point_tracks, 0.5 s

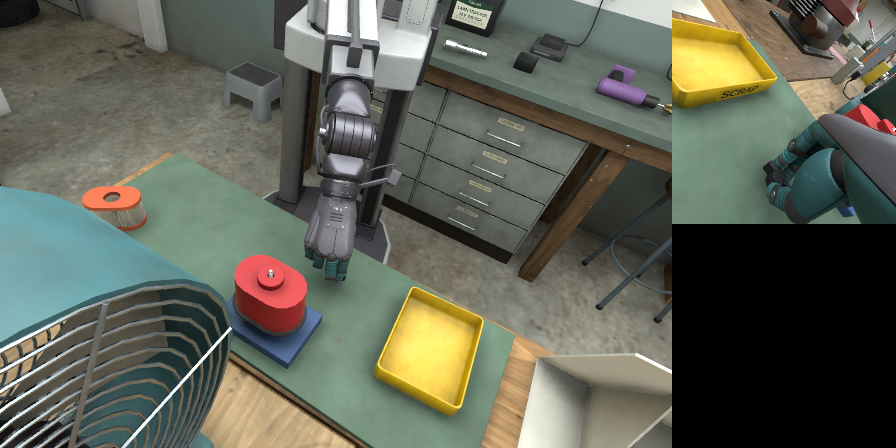R -3 82 719, -13 69 71, -11 70 -70, 8, tips 15 34 122, 24 59 122, 7 56 123, -8 29 64, -17 31 57. Camera 610, 13 -69 -71
0: (343.3, 222.1, 0.634)
1: (334.4, 263.6, 0.729)
2: (332.6, 276.3, 0.709)
3: (0.015, 0.034, 0.122)
4: (0.024, 0.059, 0.122)
5: (0.007, 0.056, 0.123)
6: (-0.008, 0.029, 0.064)
7: (-0.017, 0.031, 0.057)

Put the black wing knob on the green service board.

0: (341.6, 226.7, 0.641)
1: (332.8, 269.0, 0.733)
2: (331.5, 278.0, 0.719)
3: (0.018, 0.054, 0.114)
4: (0.022, 0.051, 0.119)
5: (0.005, 0.047, 0.118)
6: (-0.008, 0.029, 0.063)
7: (-0.016, 0.030, 0.057)
